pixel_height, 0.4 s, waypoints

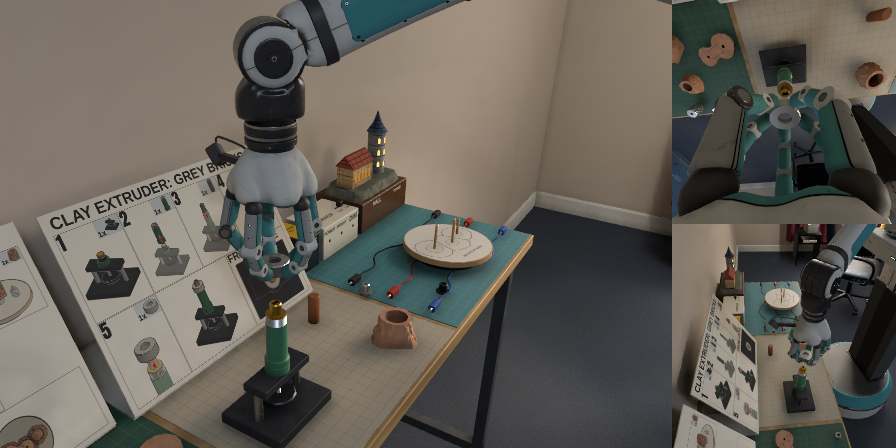R -69 344 650, 0 100 0, 100 0 -6, 32, tips 0 -24 146, 24 -8 146, 15 20 146, -14 19 146, -22 -7 146. Camera 584, 1 41 91, 100 -2 0

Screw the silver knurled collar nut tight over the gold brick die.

R273274219500500500485t500512494i482506491m490486491r510485491l517507491
